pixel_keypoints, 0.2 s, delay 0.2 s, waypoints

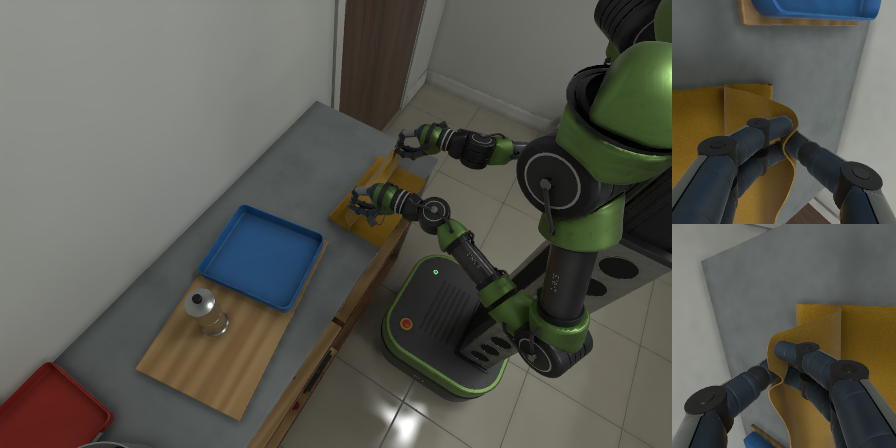R 194 -229 1160, -59 5 80, 59 71 39, 0, tips 0 -6 145, 12 1 146, -12 3 147. L 54 -56 1049, -60 5 80, -59 -71 -39, 0, tips 0 6 145, 12 -2 147, -12 -2 147. Base. Camera 978, 4 -52 -85

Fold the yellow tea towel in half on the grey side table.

R591359499556365494561377498t500527483i500479487m500477487 L542453493508454489512462490t500473483i500522487m500522487 B500500500
